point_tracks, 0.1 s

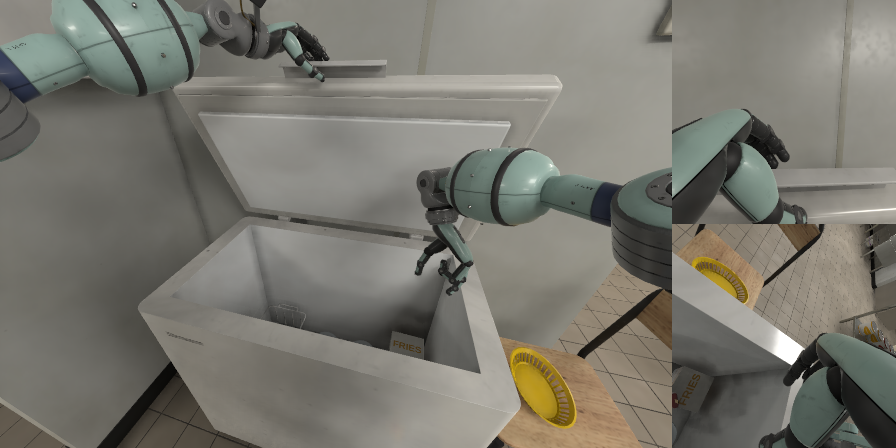R 225 127 544, -39 85 35, 80 50 -33, 40, tips 15 9 124, 15 84 126, 6 43 74, -10 40 66. L -34 -350 533, 76 35 55, -7 88 -47, 52, tips 15 -13 125, 21 -80 126, 4 -80 125, -13 -81 121. Camera 1297, 0 -86 -52
0: (464.6, 234.7, 0.503)
1: (421.9, 271.6, 0.554)
2: (446.8, 286.8, 0.534)
3: (0.015, 0.009, 0.124)
4: (0.015, 0.084, 0.126)
5: (0.006, 0.043, 0.074)
6: (-0.010, 0.040, 0.066)
10: (271.1, 21.1, 0.467)
11: (318.2, 74.8, 0.516)
12: (321.5, 56.2, 0.550)
13: (0.015, -0.013, 0.125)
14: (0.021, -0.080, 0.126)
15: (0.004, -0.080, 0.125)
16: (-0.013, -0.081, 0.121)

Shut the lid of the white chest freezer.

0: (467.4, 235.0, 0.500)
1: (424.5, 272.0, 0.552)
2: (449.6, 287.2, 0.532)
4: (0.015, 0.085, 0.126)
5: (0.006, 0.044, 0.073)
6: (-0.010, 0.041, 0.065)
10: (270.9, 20.8, 0.466)
11: (318.2, 74.4, 0.516)
12: (321.4, 56.2, 0.549)
13: (0.015, -0.015, 0.125)
14: (0.021, -0.078, 0.126)
15: (0.004, -0.079, 0.125)
16: (-0.013, -0.079, 0.121)
